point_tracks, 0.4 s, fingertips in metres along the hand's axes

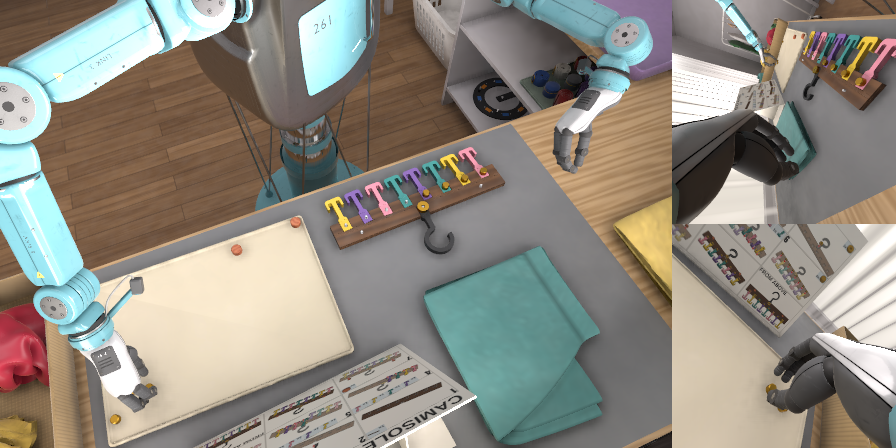R -338 279 819, 5 49 87, 39 79 -47, 22, tips 15 28 125, 24 65 126, 7 65 125. L 454 -118 886, 21 83 51, 86 -41 31, 10, tips 15 -34 124, 21 -59 125, 4 -59 125. Base. Camera 880, -5 -49 -87
0: (111.8, 365.5, 0.714)
1: (141.4, 369.5, 0.828)
2: (146.0, 392.0, 0.809)
3 thumb: (0.015, 0.028, 0.125)
4 index: (0.024, 0.065, 0.126)
5 middle: (0.007, 0.065, 0.125)
10: (575.5, 100.8, 0.825)
11: (577.9, 158.6, 0.891)
12: (566.9, 164.4, 0.882)
13 thumb: (0.015, -0.034, 0.124)
14 index: (0.021, -0.059, 0.125)
15 middle: (0.004, -0.059, 0.125)
base: (0.000, 0.000, 0.000)

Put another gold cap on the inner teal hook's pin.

0: (110.7, 368.2, 0.718)
1: (140.3, 371.7, 0.832)
2: (144.7, 394.3, 0.812)
5 middle: (0.006, 0.065, 0.125)
10: (575.5, 100.7, 0.825)
11: (578.0, 158.5, 0.891)
12: (566.8, 164.4, 0.882)
